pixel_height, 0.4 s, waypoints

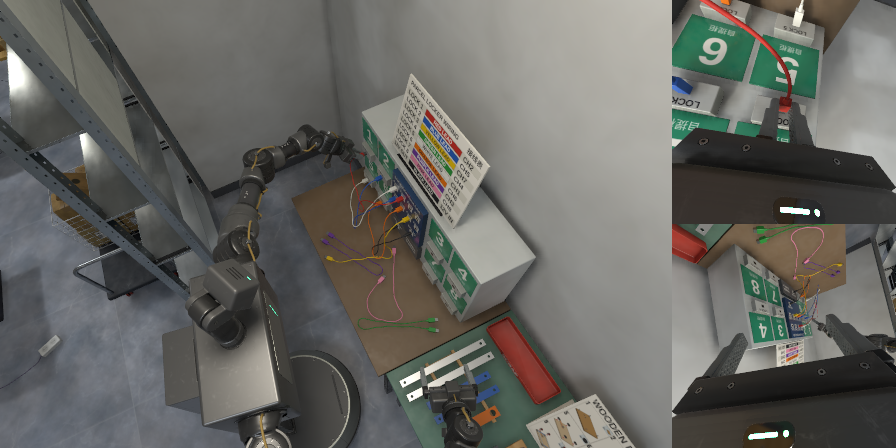R 180 1244 222, -3 57 82, -100 0 -4, 110. L -42 1389 1124, 61 75 27, -42 1 91, 15. Base. Camera 1643, -9 86 49, 100 10 0

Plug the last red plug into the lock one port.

R443370399 L359153254500500500485 B500500500
